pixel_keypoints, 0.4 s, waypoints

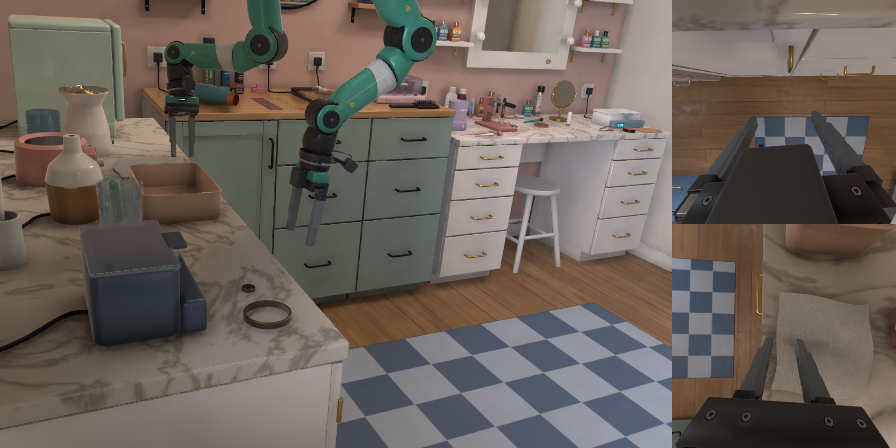R -384 -180 1559, 3 100 -3, -93 2 -38, 32. L -73 17 1291, -20 94 27, -50 -34 80, 80. Base. Camera 1349, 7 -93 -35

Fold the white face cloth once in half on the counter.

R346335505357405505336405505 L475428500 B500500500
